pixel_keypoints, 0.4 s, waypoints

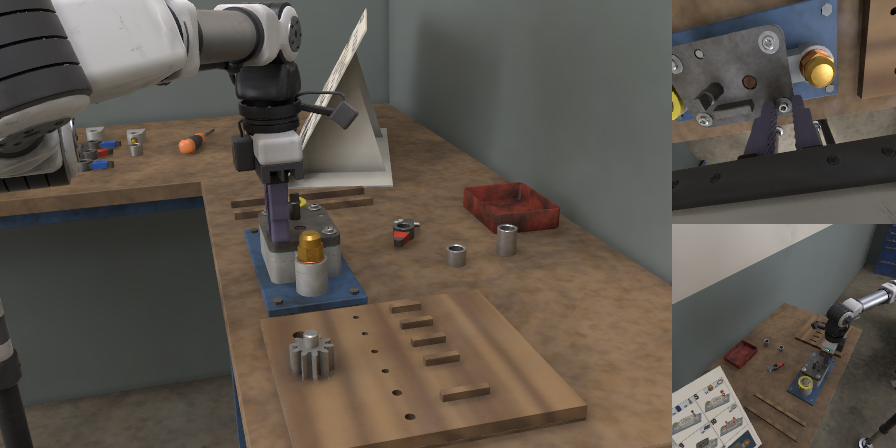R -69 4 842, 3 93 36, 26 34 -91, 18. Base. Camera 383, -3 -93 -36

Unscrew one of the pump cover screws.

R435356500452496497432512503
